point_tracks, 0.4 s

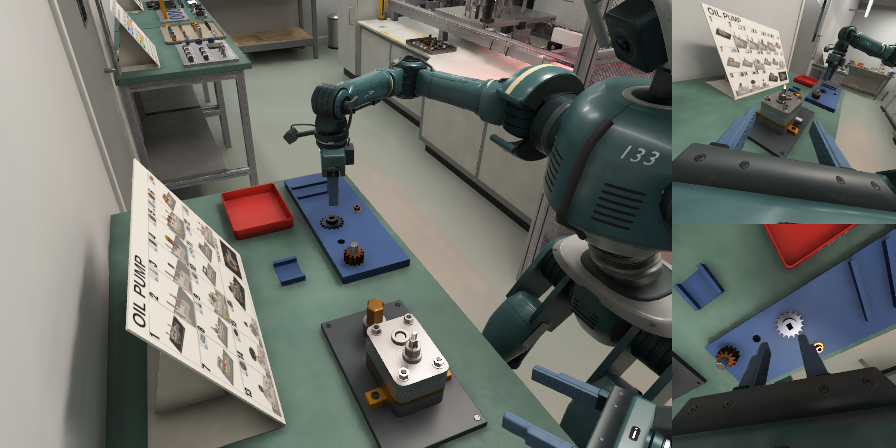R -7 -65 1011, 1 82 57, -7 -57 82, 40. L 231 209 554, -74 -25 62, 66 -44 61, 75. Base. Camera 631, -2 -82 -57
0: (330.7, 142.6, 0.942)
1: (332.7, 200.3, 0.986)
2: (331.0, 186.3, 1.035)
10: (643.9, 454.4, 0.479)
11: (543.2, 372.8, 0.583)
12: (511.0, 425.9, 0.525)
base: (0.000, 0.000, 0.000)

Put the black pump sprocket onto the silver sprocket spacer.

0: (329.9, 157.3, 0.973)
1: (331.7, 212.6, 1.017)
2: (330.1, 198.3, 1.066)
10: (644.0, 454.7, 0.479)
11: (543.3, 373.0, 0.583)
12: (511.2, 426.2, 0.525)
